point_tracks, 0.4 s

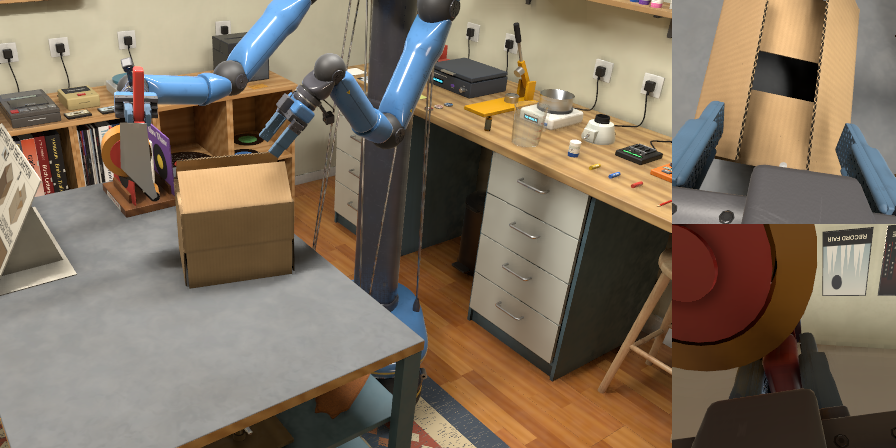R -434 -232 1508, 31 45 -84, 94 -4 33, 26. L -156 -196 1647, -64 75 18, -31 -46 83, 94. Base. Camera 931, 3 -88 -48
0: (134.5, 101.0, 1.608)
1: (127.1, 117.5, 1.501)
2: (148.9, 117.8, 1.516)
10: (301.4, 102.8, 1.626)
11: (264.7, 133.4, 1.695)
12: (275.7, 150.5, 1.600)
base: (0.000, 0.000, 0.000)

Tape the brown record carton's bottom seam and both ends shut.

0: (139.3, 114.4, 1.626)
1: (138.3, 131.7, 1.523)
2: (147.8, 131.7, 1.529)
10: (301.9, 120.5, 1.646)
11: (266.5, 151.6, 1.706)
12: (275.5, 166.3, 1.628)
